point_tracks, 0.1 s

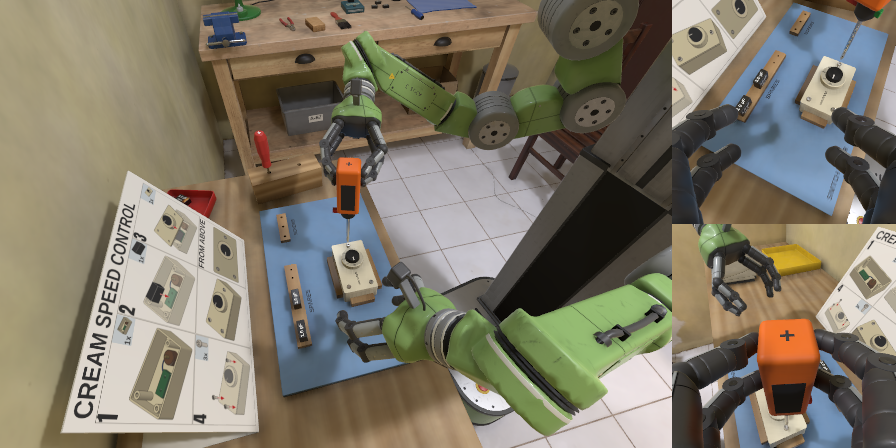R 26 -87 583, -11 96 -27, -99 -9 9, 35, tips 18 -23 145, 18 28 147, -18 28 147, -18 -23 145. L 56 129 499, -43 4 90, 78 -49 39, 74, tips 18 45 146, 18 -45 146, -18 -45 146, -18 45 146. Base. Camera 655, -2 -64 -77
0: (355.9, 115.3, 0.615)
1: (364.9, 175.1, 0.581)
2: (334.3, 172.6, 0.585)
3: (0.018, -0.023, 0.145)
4: (0.018, 0.028, 0.147)
5: (-0.018, 0.028, 0.147)
6: (-0.018, -0.023, 0.145)
10: (425.2, 327.4, 0.390)
11: (393.5, 290.1, 0.517)
12: (348.0, 326.6, 0.480)
13: (0.018, 0.045, 0.146)
14: (0.018, -0.045, 0.146)
15: (-0.018, -0.045, 0.146)
16: (-0.018, 0.045, 0.146)
base: (0.000, 0.000, 0.000)

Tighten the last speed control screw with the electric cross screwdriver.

0: (355.7, 117.0, 0.619)
1: (360.6, 176.3, 0.585)
2: (338.2, 174.5, 0.588)
3: (0.018, 0.011, 0.128)
4: (0.018, -0.025, 0.116)
5: (-0.018, -0.024, 0.116)
6: (-0.018, 0.024, 0.117)
10: (425.2, 327.4, 0.390)
11: (393.7, 290.1, 0.517)
12: (347.9, 326.7, 0.480)
